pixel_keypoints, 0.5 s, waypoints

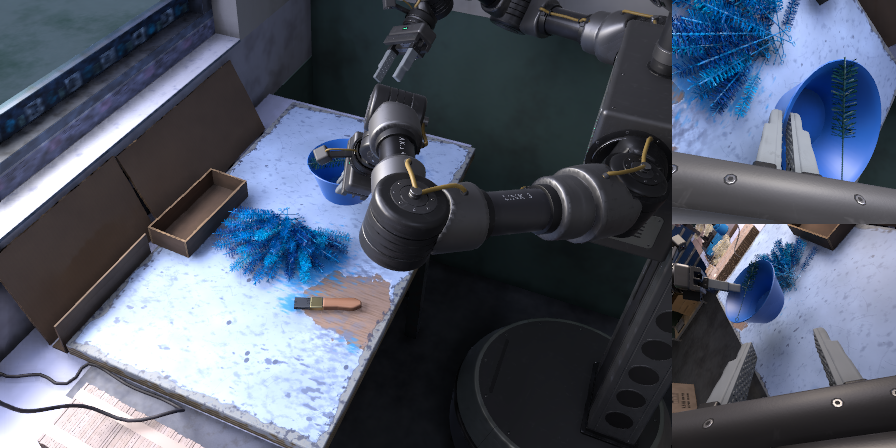R 116 -325 1441, -49 86 -15, -54 -16 82, 59. L 13 -74 1276, -32 33 89, 12 -92 38, 6. Camera 955, 0 -74 -68

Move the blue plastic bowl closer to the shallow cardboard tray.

R560240511540312536531310528 L520422570506446566503459569
